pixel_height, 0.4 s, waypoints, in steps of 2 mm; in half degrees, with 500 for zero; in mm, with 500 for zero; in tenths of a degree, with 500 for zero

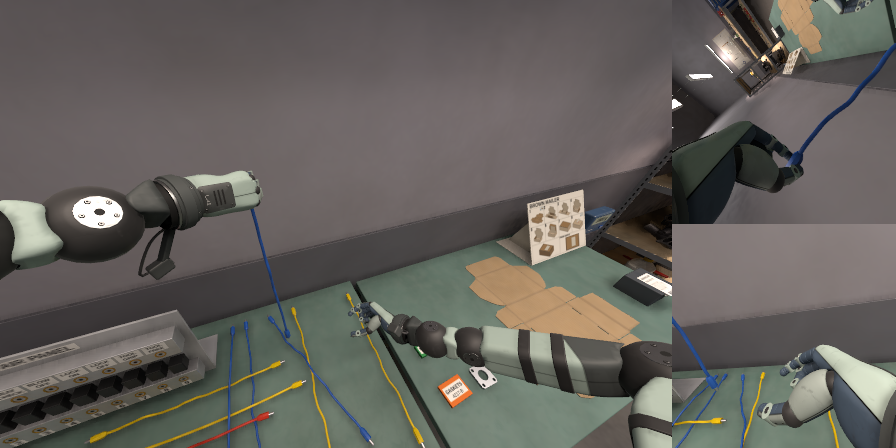R 46 559 335, -84 53 -6, -7 0 100, 29, tips 12 11 105, 12 68 106, 5 37 62, -9 34 56. L -154 171 351, -15 22 96, -99 1 -15, 2, tips 15 -28 104, 14 -49 105, 5 -38 53, -9 -37 47. Base. Camera 1590, 0 58 82, 100 0 0

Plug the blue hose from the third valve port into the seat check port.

R352322516500500500499t500500500i500500500m500500500r500500500 L245186710500500500498t502485495i502514494m500500500r500500500 B500500500
